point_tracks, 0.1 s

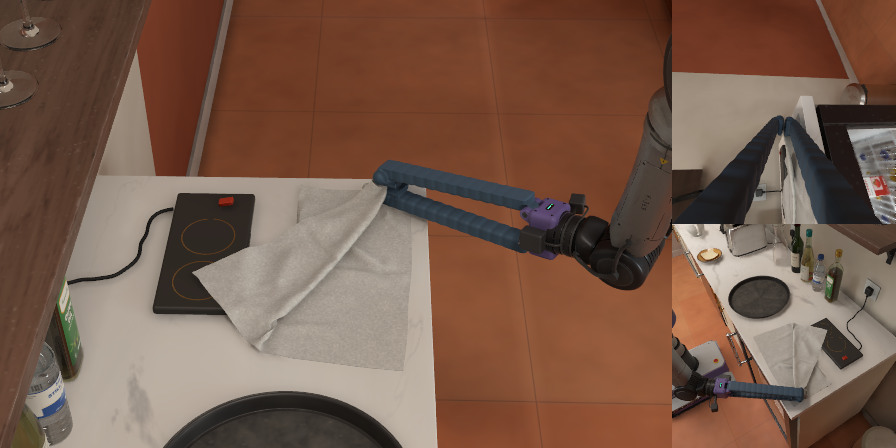R 91 -67 1804, -81 -26 53, 6 85 52, 1. Camera 2085, -1 -75 -66
0: (453.3, 200.4, 1.740)
1: (390.1, 176.4, 1.798)
2: (390.6, 187.8, 1.809)

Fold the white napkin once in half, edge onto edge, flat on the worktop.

0: (453.2, 200.5, 1.740)
1: (390.0, 176.9, 1.799)
2: (390.5, 187.5, 1.809)
